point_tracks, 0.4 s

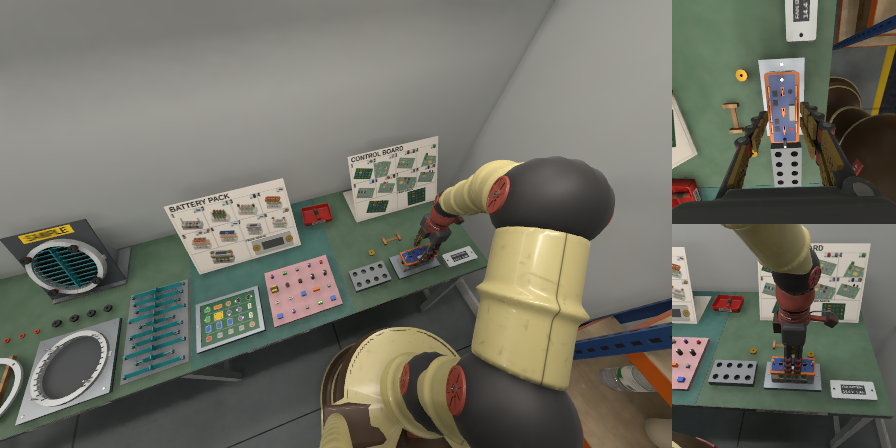R 323 97 923, 0 56 83, 32 79 -53, 52. Base. Camera 938, 0 -56 -83
0: (431.2, 231.9, 0.823)
1: (416.1, 240.8, 0.942)
2: (425.8, 257.0, 0.903)
base: (0.000, 0.000, 0.000)

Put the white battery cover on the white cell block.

0: (441.4, 227.9, 0.810)
1: (423.5, 235.4, 0.934)
2: (436.4, 256.0, 0.885)
